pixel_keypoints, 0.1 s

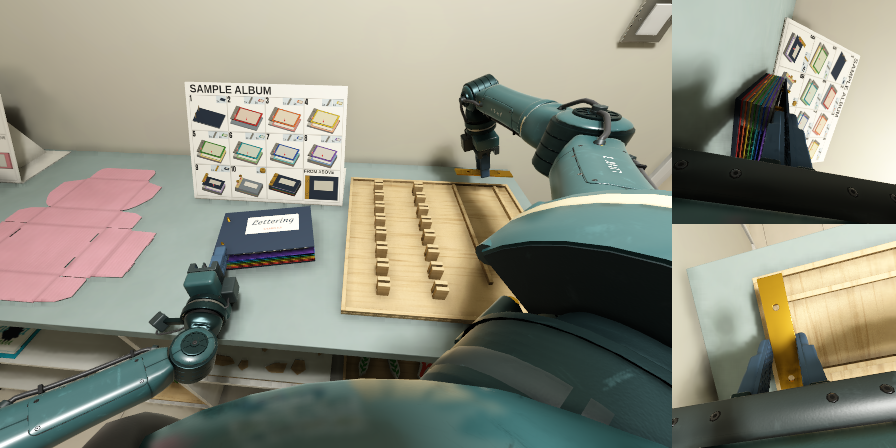R 397 -149 732, 37 69 62, -8 69 -72, 27. L -237 63 560, -13 -63 77, -1 -77 -63, 2. Base. Head -36 44. Camera 485, 0 -72 -70

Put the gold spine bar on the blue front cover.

R637351490637407488641418495 L371615493382532484387550502 B500500500
